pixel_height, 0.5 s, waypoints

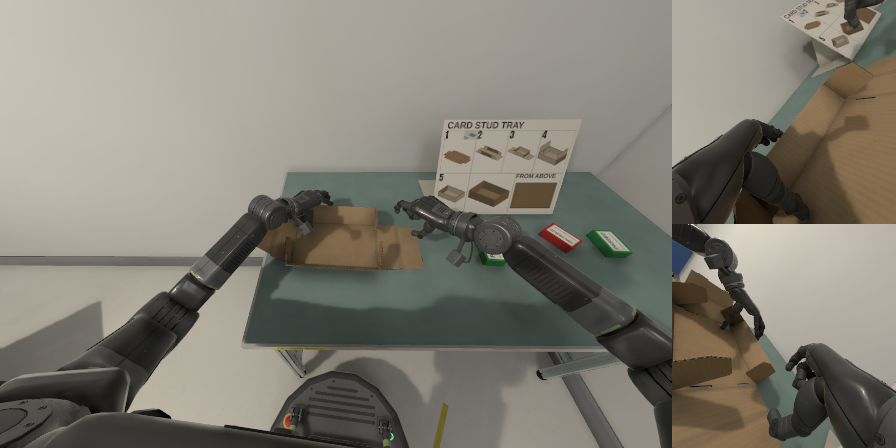R 193 472 424, -32 85 43, -60 -53 60, 41, tips 15 9 117, 15 85 118, 6 44 74, -10 40 66, -22 39 59. L -57 535 512, 22 93 29, -56 36 -74, 96, tips 15 13 123, 21 -104 125, 4 -106 125, -13 -107 121, -28 -104 102. Base. Head 6 46. Camera 571, 0 75 66, 100 1 0

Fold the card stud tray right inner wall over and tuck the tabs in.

R419235043512508499501t500500500i500500500m500500500r500500499l501499501 L322220020499536501500t500499500i500499500m500500500r500500500l500500500 B500500500
